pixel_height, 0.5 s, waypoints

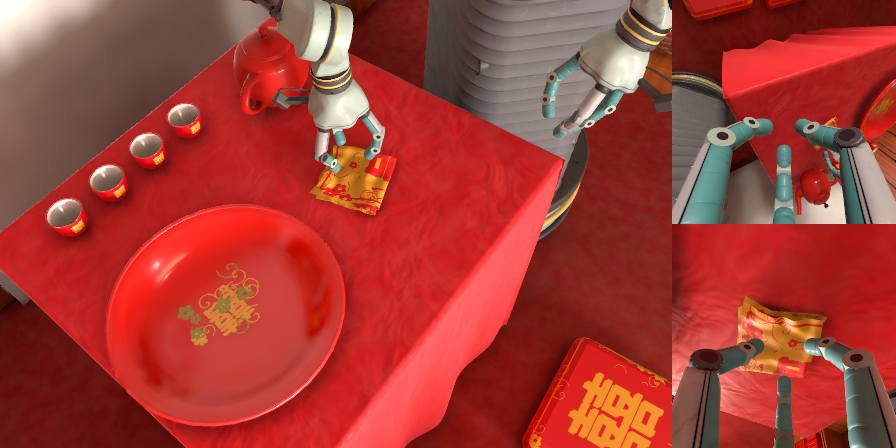R -38 776 659, 9 99 -6, 63 -1 78, 53, tips 0 -34 147, 30 17 147, -30 17 147. L 289 688 624, -42 90 -11, -31 -25 -92, 30, tips 0 23 147, 20 -12 146, -20 -12 147. Camera 831, -6 83 55, 100 7 0

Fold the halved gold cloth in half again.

R355140059496476511475t500504500i496498499m505497499 L562120143500500500501t500500500i500500500m500500500
